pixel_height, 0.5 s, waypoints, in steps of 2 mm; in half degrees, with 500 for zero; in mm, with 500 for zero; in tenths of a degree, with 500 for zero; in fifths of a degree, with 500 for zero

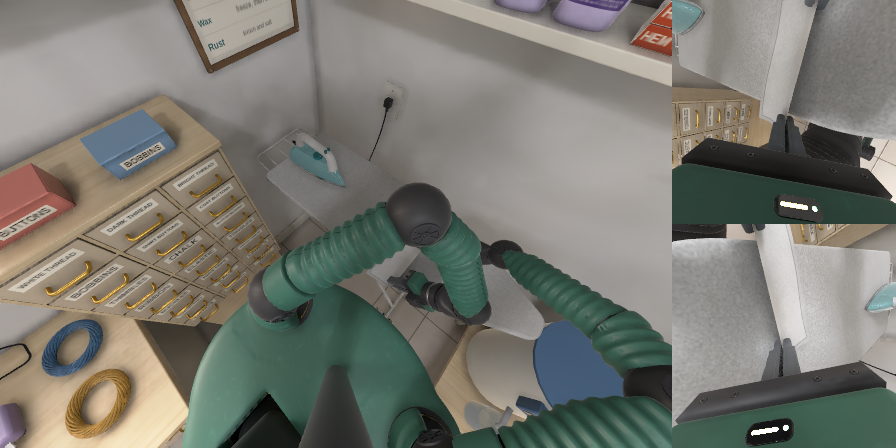R 297 730 300, -44 80 41, -58 -60 55, 2. L 182 729 178, -44 80 41, 58 60 -55, 2. Base. Head 43 62. Camera 1637, 0 88 47, 100 0 0

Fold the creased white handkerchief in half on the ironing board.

R423249450504500504501 L394284450504500504498 B500500500
